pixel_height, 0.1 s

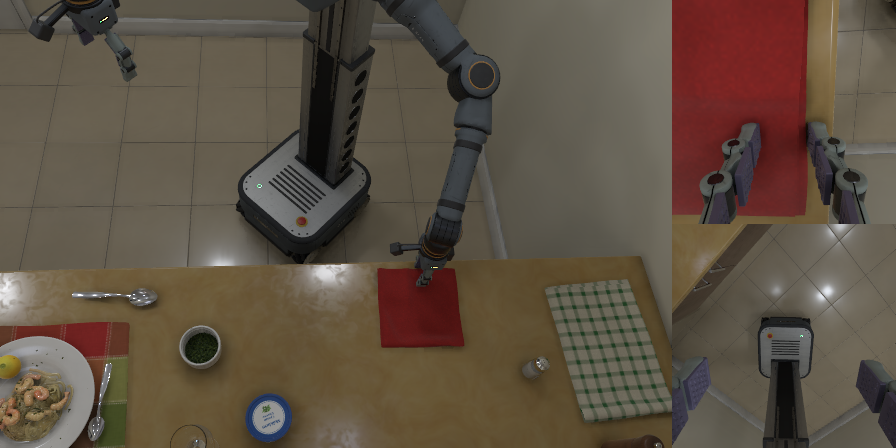R -342 794 719, 0 100 0, -75 0 66, 106. L 320 1275 526, 0 100 -2, -3 2 100, 38. Camera 1295, 7 89 45, 100 -8 0

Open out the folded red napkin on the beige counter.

R108059502500500500501 L420272020504500500500
